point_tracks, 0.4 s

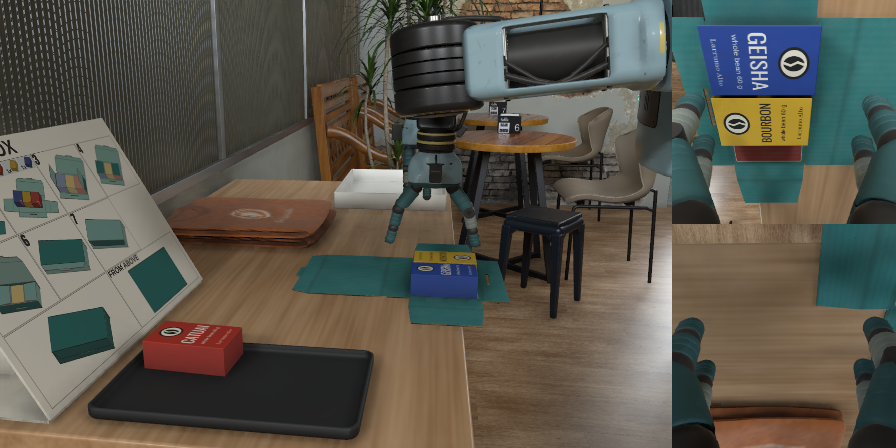R 162 -75 1252, 1 97 25, -15 25 -96, 112, tips 19 -67 131, 19 66 131, -19 66 131, -19 -66 131. L 153 16 1006, 0 97 26, -99 -4 15, 112, tips 19 65 131, 19 -66 131, -19 -66 131, -19 65 132. Base. Camera 354, -1 -97 -25
0: (418.6, 124.3, 1.221)
1: (417.8, 179.1, 1.315)
2: (416.0, 192.1, 1.189)
3: (0.019, -0.067, 0.131)
4: (0.019, 0.066, 0.131)
5: (-0.019, 0.066, 0.131)
6: (-0.019, -0.066, 0.131)
10: (434.5, 158.0, 0.975)
11: (389.9, 231.1, 1.015)
12: (473.6, 234.7, 0.996)
13: (0.019, 0.065, 0.131)
14: (0.019, -0.066, 0.131)
15: (-0.019, -0.066, 0.131)
16: (-0.019, 0.065, 0.132)
base: (0.000, 0.000, 0.000)

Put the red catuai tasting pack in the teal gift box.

0: (418.2, 124.2, 1.220)
1: (417.5, 179.0, 1.314)
2: (415.7, 192.2, 1.188)
3: (0.019, -0.066, 0.131)
6: (-0.019, -0.066, 0.130)
10: (364.9, 159.8, 0.880)
11: (319.8, 240.6, 0.922)
12: (410.5, 244.6, 0.898)
13: (0.019, 0.066, 0.131)
15: (-0.019, -0.065, 0.131)
16: (-0.019, 0.066, 0.131)
